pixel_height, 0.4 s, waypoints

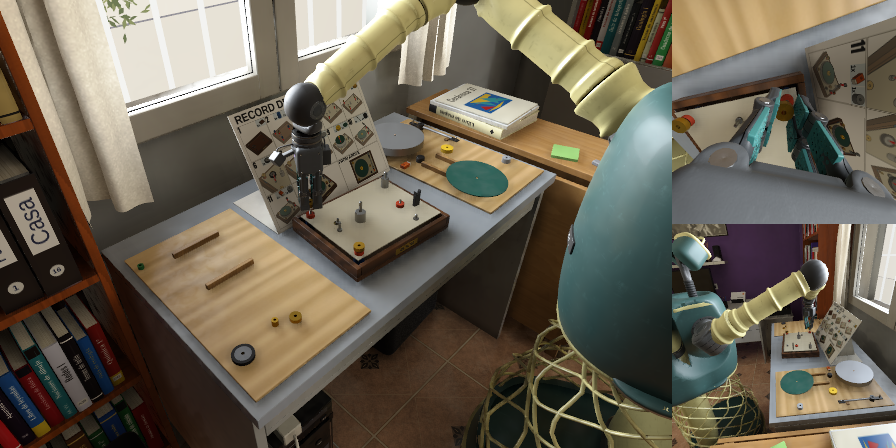R -66 628 914, 0 100 0, -18 0 98, 20. Base. Camera 734, -1 61 79, 100 1 0

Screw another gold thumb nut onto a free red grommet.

R309200095501498500481 B500500500
